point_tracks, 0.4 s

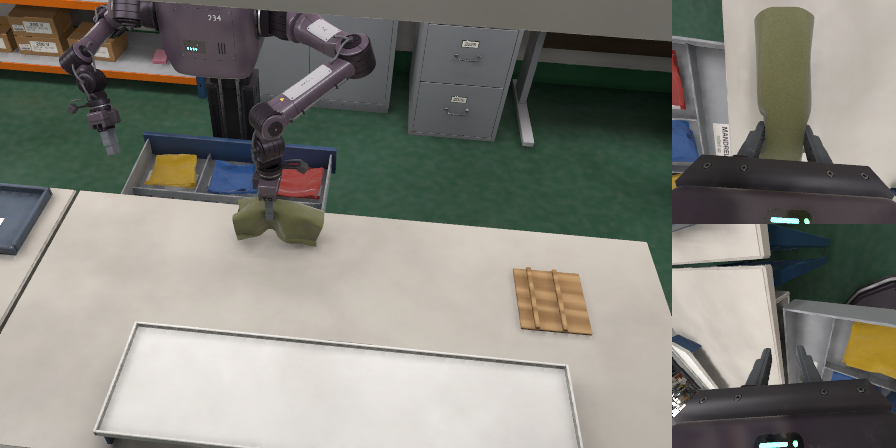R -672 -223 1900, 21 94 26, 5 -28 96, 35. L -177 -42 1728, -3 74 67, -7 67 -74, 50. Base. Camera 2130, 3 -69 -72
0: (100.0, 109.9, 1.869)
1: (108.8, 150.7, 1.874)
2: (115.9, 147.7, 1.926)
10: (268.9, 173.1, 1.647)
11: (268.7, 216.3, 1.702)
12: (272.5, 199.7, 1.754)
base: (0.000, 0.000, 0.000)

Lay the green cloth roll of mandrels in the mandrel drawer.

0: (100.1, 109.8, 1.869)
1: (108.9, 150.6, 1.874)
2: (115.9, 147.6, 1.926)
10: (262.3, 165.1, 1.665)
11: (262.4, 207.3, 1.721)
12: (265.9, 193.4, 1.767)
